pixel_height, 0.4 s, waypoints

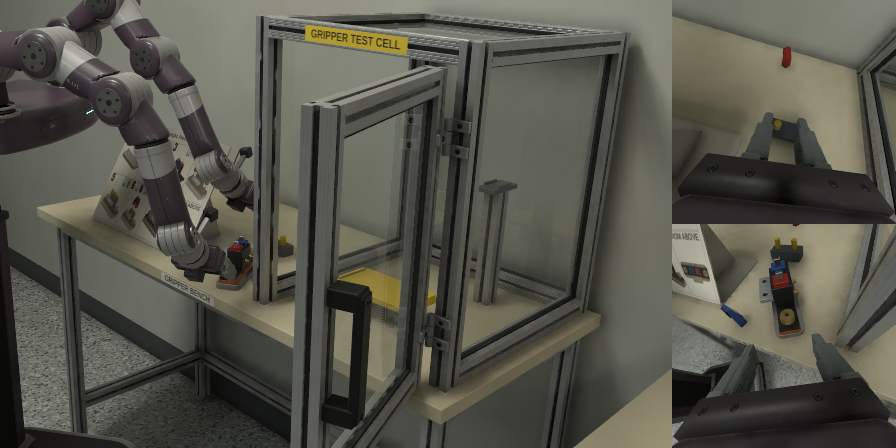R -236 650 1585, 19 62 76, 97 0 -24, 76. L -153 597 1877, 47 63 61, 79 0 -61, 32. Base. Camera 711, 1 32 95, 100 -4 0

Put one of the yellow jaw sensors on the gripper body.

R212271061500500500501 L267231047503498498500 B500500500
